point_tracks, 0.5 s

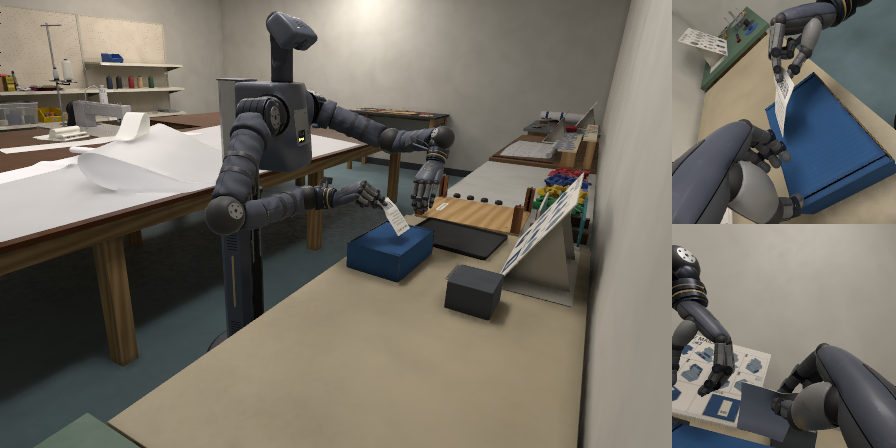R 132 -55 1259, 86 50 9, 43 -62 -66, 0, tips 16 43 124, 16 55 125, 7 45 64, -10 42 57, -22 42 52. L 262 -61 1350, -3 94 33, 52 -27 81, 39, tips 15 -20 124, 21 -74 125, 4 -74 125, -13 -75 122, -27 -77 109. Base. Camera 1347, 3 -94 -34
0: (344.9, 183.1, 1.248)
1: (378.9, 206.2, 1.266)
2: (382.3, 201.8, 1.253)
3: (0.016, 0.043, 0.124)
4: (0.016, 0.055, 0.125)
5: (0.007, 0.045, 0.064)
6: (-0.010, 0.042, 0.057)
7: (-0.022, 0.042, 0.052)
10: (423.3, 165.3, 1.310)
11: (422.9, 201.2, 1.374)
12: (416.0, 205.7, 1.326)
13: (0.015, -0.020, 0.124)
14: (0.021, -0.074, 0.125)
15: (0.004, -0.074, 0.125)
16: (-0.013, -0.075, 0.122)
17: (-0.027, -0.077, 0.109)
base: (0.000, 0.000, 0.000)

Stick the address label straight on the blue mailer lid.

0: (347.3, 194.2, 1.261)
1: (382.2, 215.9, 1.272)
2: (385.4, 211.0, 1.259)
3: (0.018, 0.047, 0.123)
4: (0.017, 0.051, 0.124)
7: (-0.021, 0.041, 0.051)
10: (423.3, 165.2, 1.310)
11: (422.9, 201.2, 1.374)
12: (416.0, 205.7, 1.326)
13: (0.015, -0.019, 0.125)
14: (0.021, -0.073, 0.126)
15: (0.004, -0.075, 0.125)
16: (-0.013, -0.074, 0.122)
